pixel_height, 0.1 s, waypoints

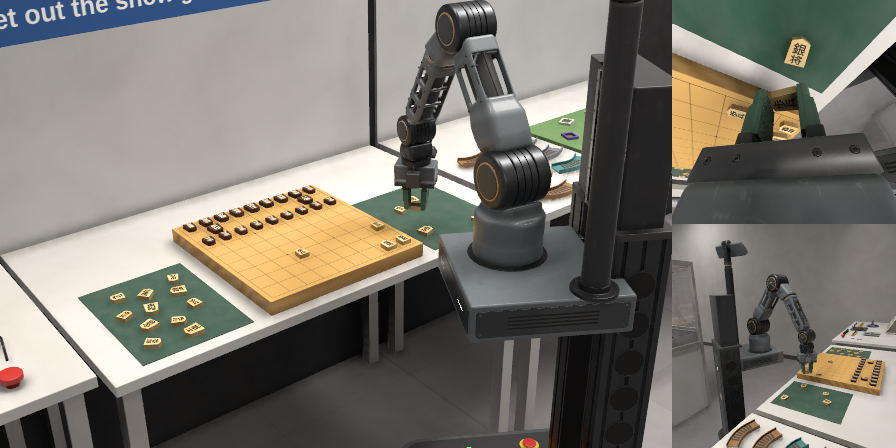R 166 880 1926, 0 100 0, 97 0 -26, 29. Base. Camera 968, -1 44 90, 100 3 0

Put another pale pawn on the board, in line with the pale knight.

R382208087500545500493 B500500501
